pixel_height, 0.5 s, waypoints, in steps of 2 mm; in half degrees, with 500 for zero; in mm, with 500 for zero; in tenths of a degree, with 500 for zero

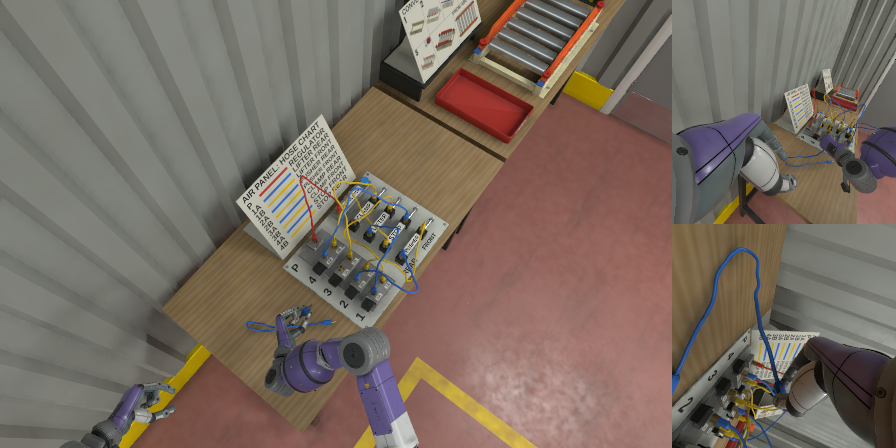R -124 1378 367, 66 29 69, -73 0 69, 3, tips 15 34 124, 16 59 125, 7 45 63, -10 42 56. L -419 1182 105, 67 73 12, 18 0 -98, 13, tips 15 -27 125, 15 -67 126, 7 -44 74, -10 -40 66. Base. Camera 2370, -2 90 43, 100 2 0

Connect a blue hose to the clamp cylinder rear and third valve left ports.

R297304525524469483497t502519493i503482492m500501499r500501500 L183380585500501500499t500500500i500500500m500500500r500500500 B500500500
